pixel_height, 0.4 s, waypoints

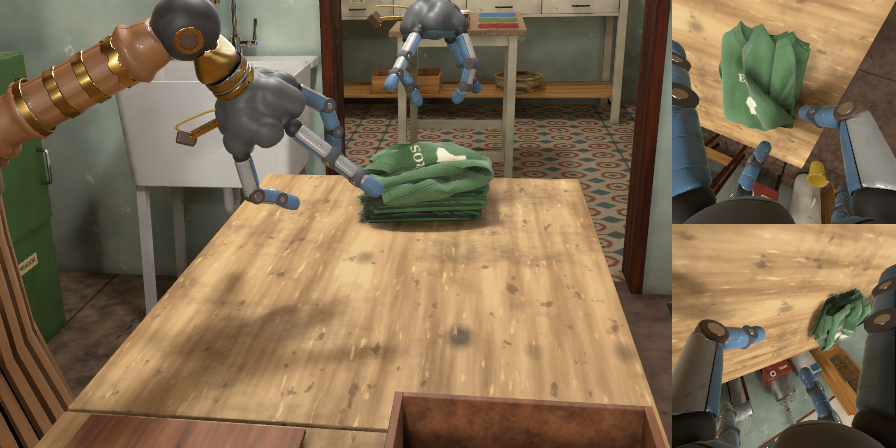R -46 330 1141, 48 78 41, 60 -63 49, 77, tips 0 -49 178, 144 0 159, 0 47 178, -141 0 162. L 177 312 1560, 2 97 -25, -78 17 60, 65, tips 0 42 179, 146 0 157, 0 -42 179, -146 0 158. Camera 500, -1 34 94, 100 3 0

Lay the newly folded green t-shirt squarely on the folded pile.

R311165160502518499502t500501500i502500499m500501501r495500496 L428092190495517496502t500501500i500500500m500500500r500500500
